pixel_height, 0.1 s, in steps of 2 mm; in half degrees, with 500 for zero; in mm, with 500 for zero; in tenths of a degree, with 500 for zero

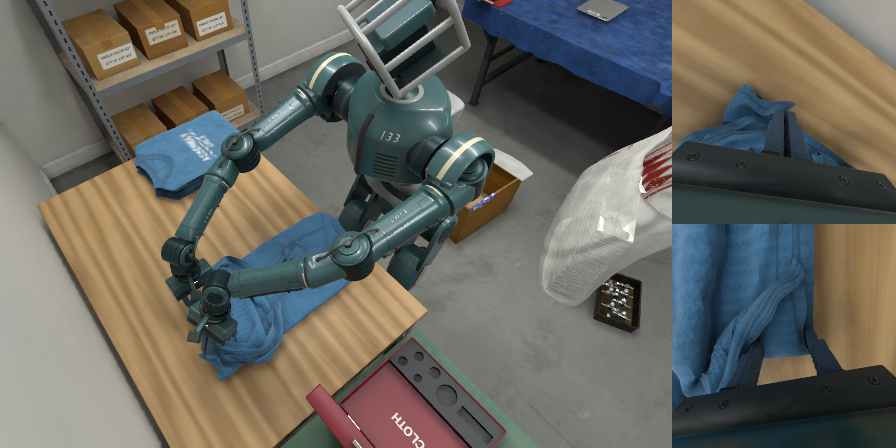R -372 1053 539, 2 100 -9, -76 -5 -65, 54. L -313 1010 386, -28 91 -30, -84 -8 54, 4. Base. Camera 1871, 0 80 60, 100 0 0

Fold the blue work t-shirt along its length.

R200298409500500500501 L208345420498499495503 B500500500
